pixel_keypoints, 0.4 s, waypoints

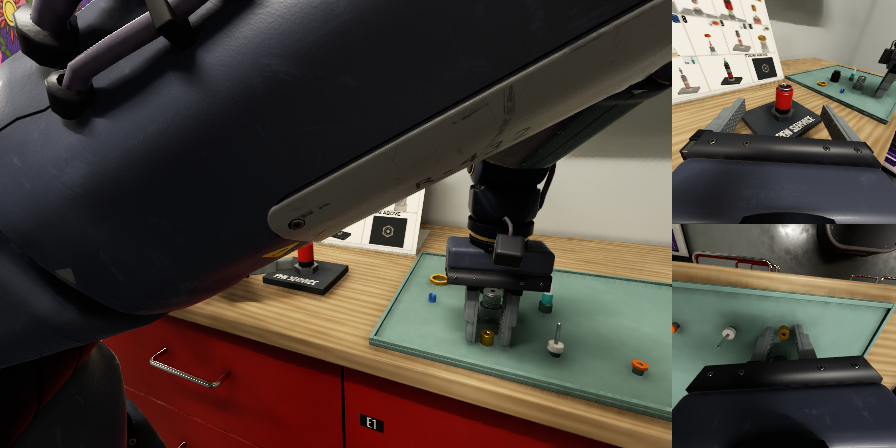R 195 139 439, 3 96 29, -97 -4 25, 30. L -108 51 624, 92 -4 39, 39 26 -88, 110. Base. Camera 288, -3 -96 -29

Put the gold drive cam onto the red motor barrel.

R659528502667661504631655500 L372548500450559500433524500 B500500500
